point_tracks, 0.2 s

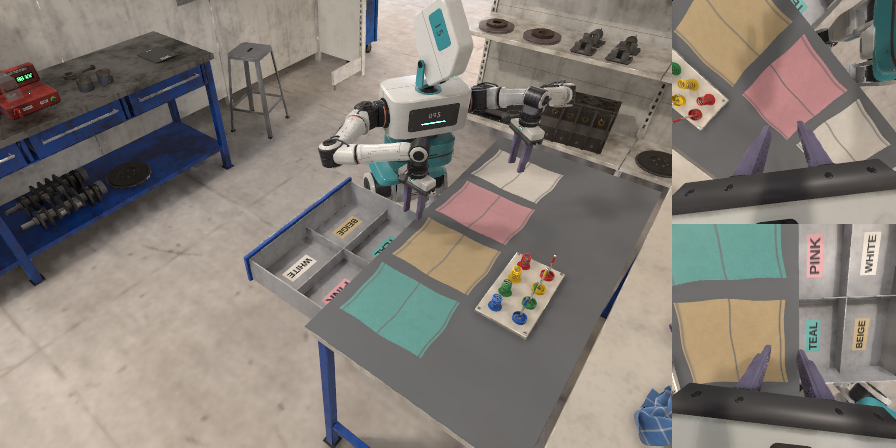R 271 -43 1635, 3 74 68, -64 -51 58, 48. L 641 -212 1644, 3 74 68, -25 -65 72, 48. Base. Camera 2052, -2 -74 -67
0: (414.9, 183.9, 1.554)
1: (418.9, 215.6, 1.616)
2: (404.8, 206.1, 1.655)
10: (523.9, 134.1, 1.563)
11: (510.5, 158.0, 1.669)
12: (520.7, 168.8, 1.620)
base: (0.000, 0.000, 0.000)

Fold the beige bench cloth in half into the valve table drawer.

10: (524.0, 134.0, 1.563)
11: (510.5, 158.0, 1.669)
12: (520.7, 168.8, 1.620)
base: (0.000, 0.000, 0.001)
